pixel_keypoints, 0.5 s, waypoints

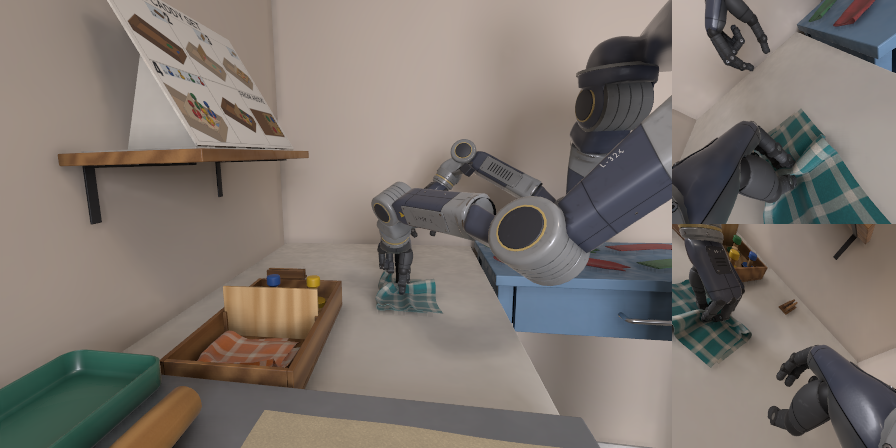R 240 21 1067, 3 99 17, -100 4 -4, 35, tips 15 21 125, 24 72 125, 6 72 125, -10 40 66, -21 39 59. L 153 142 892, 3 98 19, -17 19 -97, 1, tips 14 -33 125, 24 -48 125, 6 -49 125, -10 -40 64, -21 -39 58. Base. Camera 1114, -3 -98 -17

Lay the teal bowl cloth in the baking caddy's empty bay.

R586445500596509501574510500t500500500i500500500m500500500r500500500l500500500 L565503496565581500565578492t503480493i497509496m499509495r500500494l501499496 B500500500
